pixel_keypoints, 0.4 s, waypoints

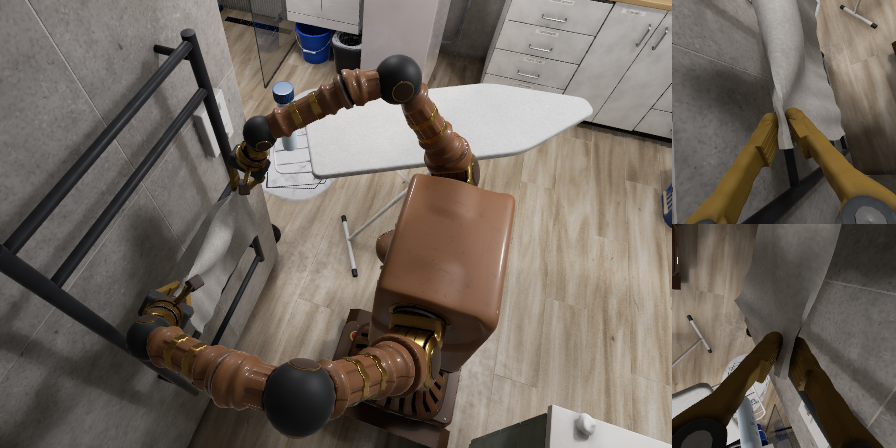R -238 -92 1041, -38 46 80, -88 -45 -16, 5. L -334 142 892, -13 -21 97, 85 47 22, 5. Camera 2017, 0 -53 -85

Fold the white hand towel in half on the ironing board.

R428366450429417461416409463 L336605448370573453355564457
